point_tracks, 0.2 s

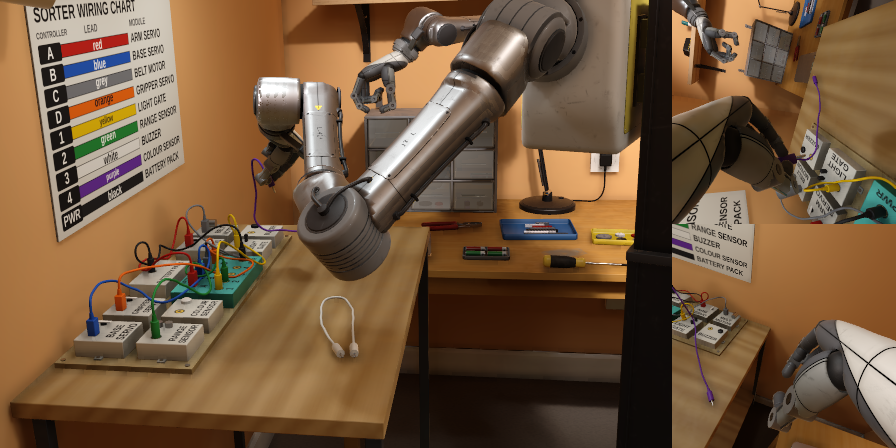R 89 -258 1921, -3 100 -6, -98 -2 21, 10, tips 17 32 122, 18 69 123, 7 47 80, -11 44 71. L -128 -82 1577, -46 71 53, -48 30 -82, 0, tips 18 -40 122, 19 -61 123, 7 -48 68, -11 -47 60. Base. Camera 545, -4 -96 -28
0: (375.3, 59.7, 1.928)
1: (380.0, 111.0, 1.917)
2: (367.3, 111.1, 1.924)
3: (0.017, 0.032, 0.122)
4: (0.018, 0.069, 0.123)
5: (0.007, 0.047, 0.080)
6: (-0.011, 0.044, 0.071)
10: (295.1, 130.8, 1.513)
11: (264.4, 180.8, 1.569)
12: (270.2, 178.1, 1.586)
13: (0.018, -0.040, 0.122)
14: (0.019, -0.061, 0.123)
15: (0.007, -0.048, 0.068)
16: (-0.011, -0.047, 0.060)
base: (0.000, 0.000, 0.000)

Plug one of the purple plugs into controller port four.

0: (375.2, 59.6, 1.927)
1: (380.0, 111.0, 1.917)
2: (367.3, 111.1, 1.924)
3: (0.016, 0.032, 0.122)
6: (-0.011, 0.044, 0.072)
10: (283.2, 146.9, 1.470)
11: (244.8, 188.5, 1.533)
12: (251.5, 185.6, 1.549)
13: (0.021, -0.069, 0.106)
14: (0.025, -0.035, 0.105)
16: (-0.011, -0.046, 0.060)
